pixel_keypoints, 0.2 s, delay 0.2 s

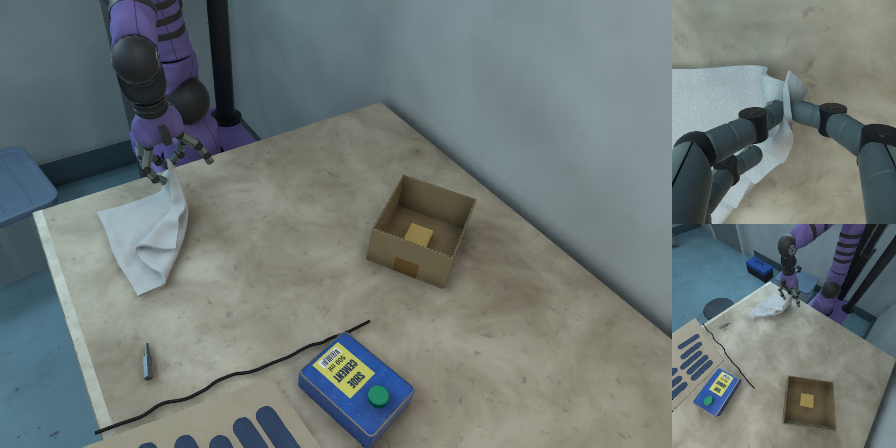R -331 -112 1075, -2 62 78, 83 -43 36, 1, tips 19 -5 145, 18 12 144, -18 75 147, -18 -25 147. Camera 801, 8 -70 -71

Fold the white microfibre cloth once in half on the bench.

R297357474316422484323417481t500508496i500489496m500500500r500500500
